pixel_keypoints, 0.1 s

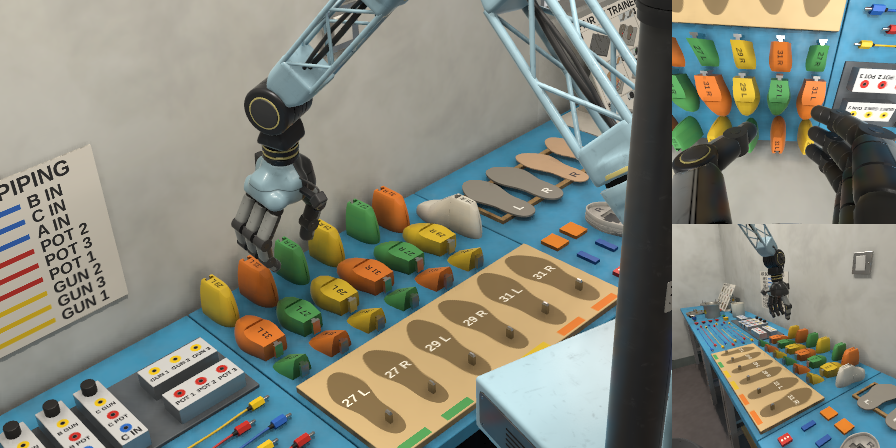R -89 30 1635, 0 79 61, -76 40 -51, 69, tips 0 -49 176, 30 43 178, 0 43 178, -30 43 178. Camera 1067, -9 -85 -53

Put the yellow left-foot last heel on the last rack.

R432446507453516505417543508t500506499i500498499m500498499r500498499
